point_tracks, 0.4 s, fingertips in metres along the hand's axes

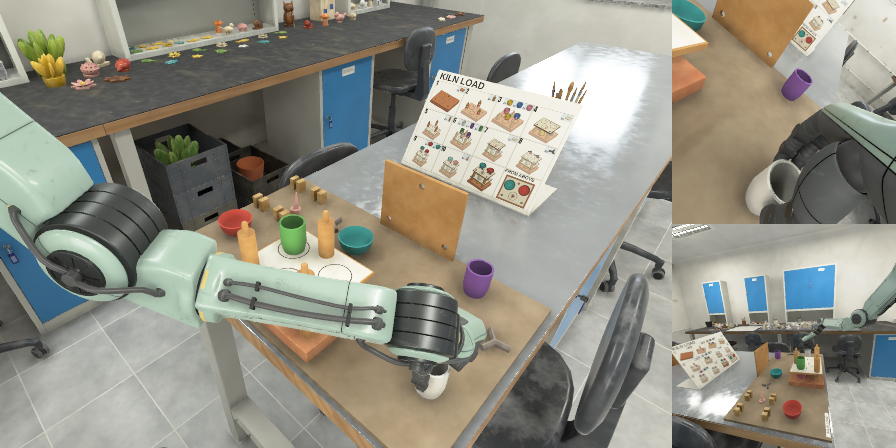R 155 226 660, 0 80 59, 64 -46 61, 45, tips 19 23 149, 30 86 150, 8 86 150, -13 48 79. Base. Camera 645, 0 -80 -60
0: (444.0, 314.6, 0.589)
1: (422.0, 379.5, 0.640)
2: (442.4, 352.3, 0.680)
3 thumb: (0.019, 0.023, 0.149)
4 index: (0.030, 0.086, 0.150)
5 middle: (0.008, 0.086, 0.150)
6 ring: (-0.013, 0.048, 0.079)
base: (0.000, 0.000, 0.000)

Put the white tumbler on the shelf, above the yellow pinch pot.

0: (442.5, 293.1, 0.577)
1: (422.4, 357.2, 0.634)
2: (437.6, 337.5, 0.664)
3 thumb: (0.020, 0.035, 0.147)
4 index: (0.031, 0.079, 0.148)
5 middle: (0.008, 0.081, 0.148)
6 ring: (-0.013, 0.048, 0.073)
